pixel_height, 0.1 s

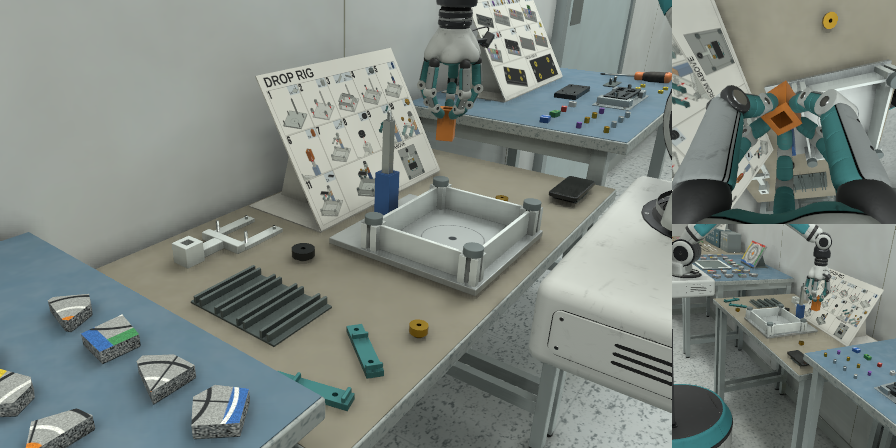R 212 277 1112, 0 100 1, -27 1 -96, 29, tips 0 -24 147, 20 -6 147, 12 19 146, -12 18 146, -22 -7 146. Base. Camera 471, 0 42 91, 100 0 0

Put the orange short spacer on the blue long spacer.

R439091230499518500485t500516492i478506487m491482489r510482489l519505489 B500500500
